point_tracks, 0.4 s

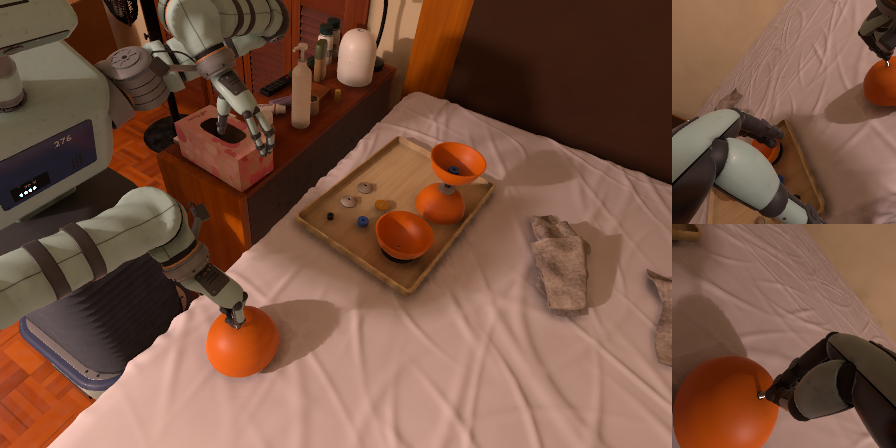R -169 145 631, -9 67 74, 86 42 -28, 0, tips 11 41 102, 17 38 103, 4 42 103. L -165 -150 698, -9 67 74, -85 -44 29, 81, tips 13 10 103, 18 -89 104, 3 -90 105. Base. Camera 687, 9 -67 -74
0: (220.9, 269.8, 0.543)
1: (225.0, 310.2, 0.634)
2: (234.9, 316.3, 0.629)
3: (0.011, 0.041, 0.102)
4: (0.017, 0.038, 0.103)
5: (0.004, 0.042, 0.103)
10: (235.3, 74.3, 0.610)
11: (220.0, 128.0, 0.713)
12: (264.3, 149.3, 0.684)
13: (0.013, 0.010, 0.103)
14: (0.018, -0.089, 0.104)
15: (0.003, -0.090, 0.105)
base: (0.000, 0.000, 0.000)

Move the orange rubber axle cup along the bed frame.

0: (243.4, 248.5, 0.577)
1: (244.6, 290.1, 0.668)
2: (254.4, 295.4, 0.663)
3: (0.015, 0.056, 0.094)
4: (0.016, 0.028, 0.098)
5: (0.004, 0.037, 0.101)
10: (235.3, 74.2, 0.610)
11: (220.1, 128.0, 0.713)
12: (264.4, 149.3, 0.684)
